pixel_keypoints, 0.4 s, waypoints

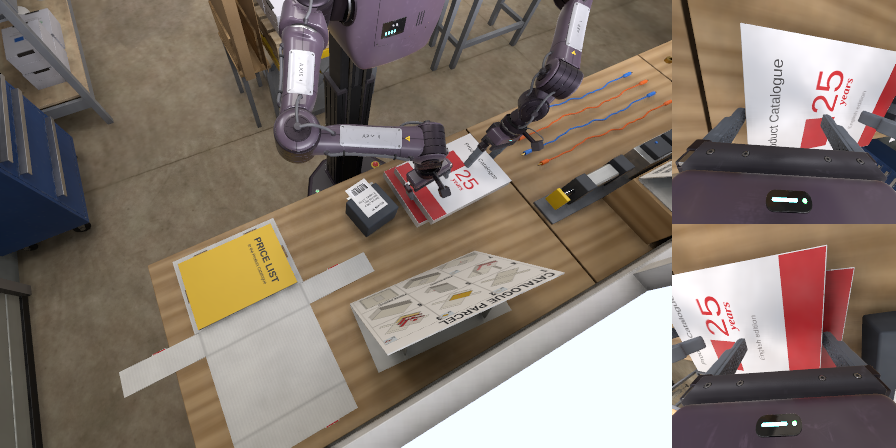R 280 -118 946, 27 25 93, -84 53 11, 110. L 457 -204 981, -29 52 81, -83 28 -48, 110. Base. Camera 908, 1 -41 -91

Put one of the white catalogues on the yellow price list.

R593411492614417488577453496 L669359490627406484651398490 B500500500
